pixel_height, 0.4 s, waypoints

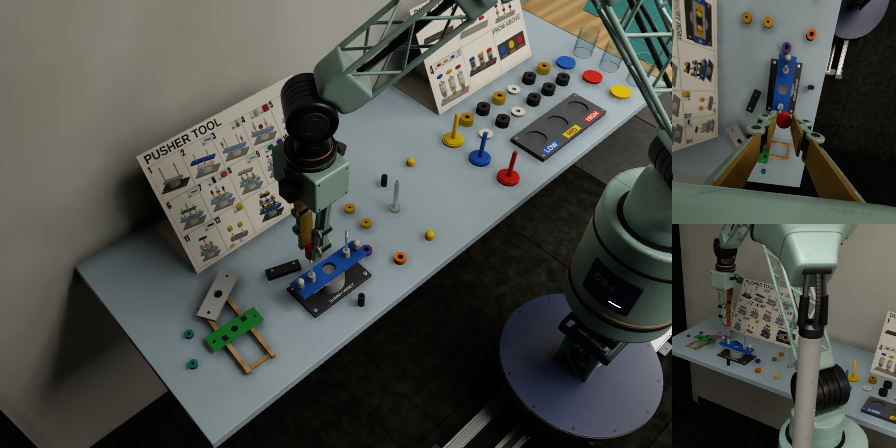R -50 997 783, -2 100 -1, 67 0 -75, 28. Base. Camera 1197, 0 77 64, 100 0 0

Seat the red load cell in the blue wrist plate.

R328245143501500498472 B500500500
